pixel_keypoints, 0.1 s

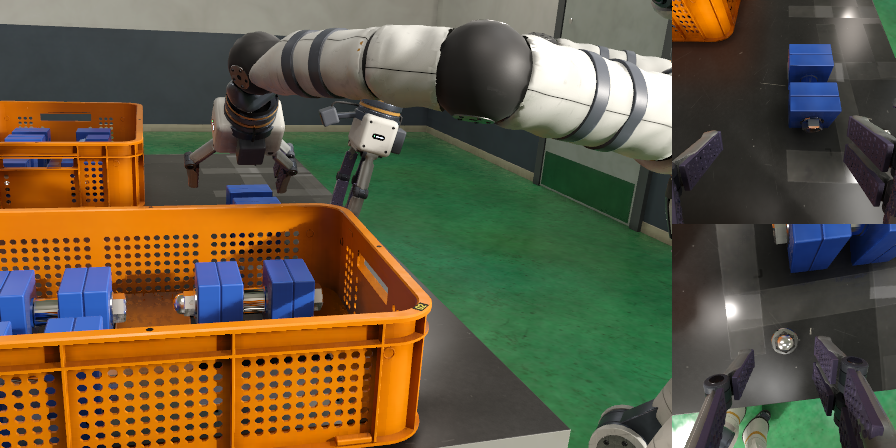R 20 -26 1053, -29 92 26, -15 -31 94, 56. L -138 -62 956, -23 51 83, 96 -4 28, 108. Camera 363, 5 -95 -30

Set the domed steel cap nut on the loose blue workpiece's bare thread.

R532376505513497509506477501 L411352500446431500355434500
